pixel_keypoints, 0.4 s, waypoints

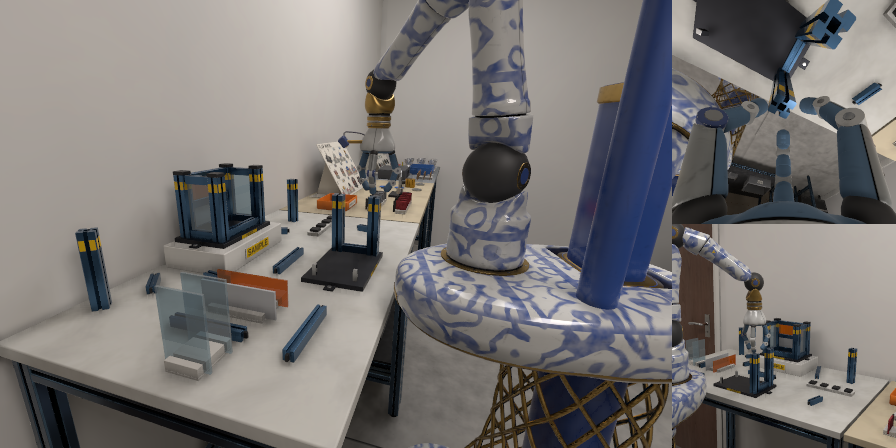R 104 -99 898, -2 95 30, 33 -28 90, 43, tips 0 -30 146, 26 14 147, -26 14 148. Base. Camera 355, 1 -96 -28

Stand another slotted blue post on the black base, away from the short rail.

R541368497535443487542435506t500490500i508505500m492505499 B500500500
